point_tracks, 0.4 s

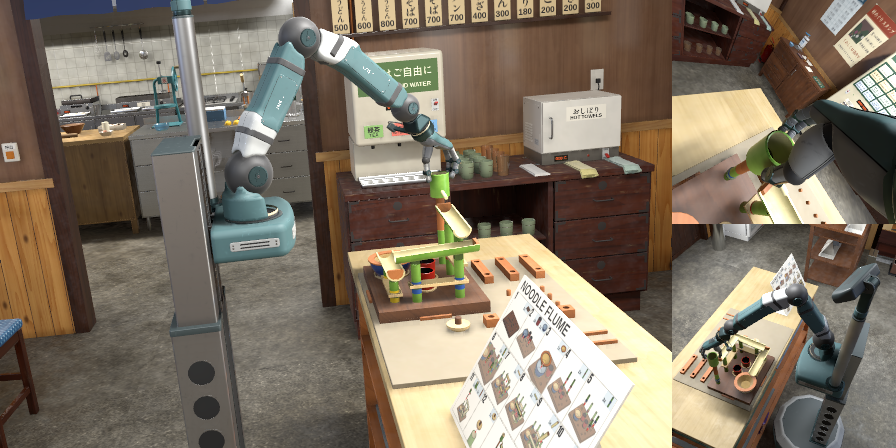R 291 -137 2010, 8 95 29, 87 -21 44, 58, tips 15 10 124, 24 82 126, 7 83 126. Base. Camera 736, -8 -96 -27
0: (437.0, 132.0, 1.974)
1: (427.3, 176.8, 1.993)
2: (449.8, 171.8, 2.027)
3: (0.015, 0.010, 0.124)
4: (0.024, 0.082, 0.126)
5: (0.007, 0.083, 0.126)
base: (0.000, 0.000, 0.000)

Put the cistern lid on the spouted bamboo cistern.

0: (436.8, 127.7, 1.972)
1: (425.6, 173.0, 1.987)
2: (451.1, 167.4, 2.026)
3: (0.015, 0.006, 0.124)
4: (0.024, 0.088, 0.125)
5: (0.007, 0.088, 0.126)
